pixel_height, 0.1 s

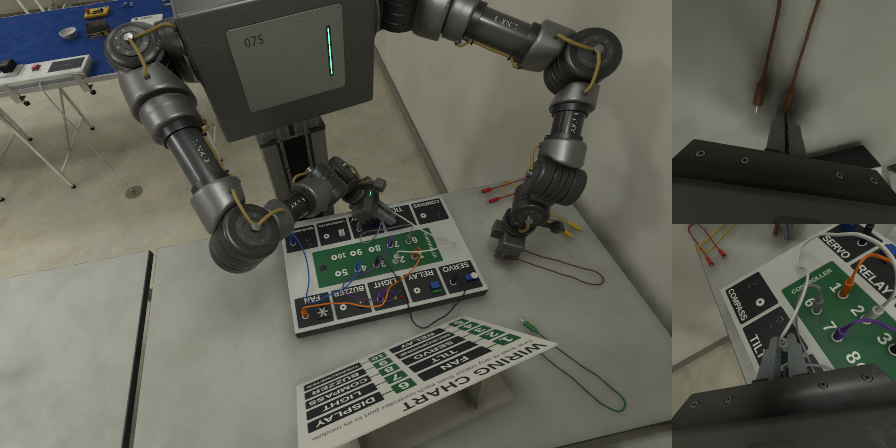R 97 767 546, 69 72 -9, -13 0 -99, 11. L 376 816 456, 0 100 1, -36 1 -93, 2. Base. Camera 831, -5 82 57, 100 6 0

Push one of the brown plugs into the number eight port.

R390217064500500500516 L499252014500500500498 B500500500
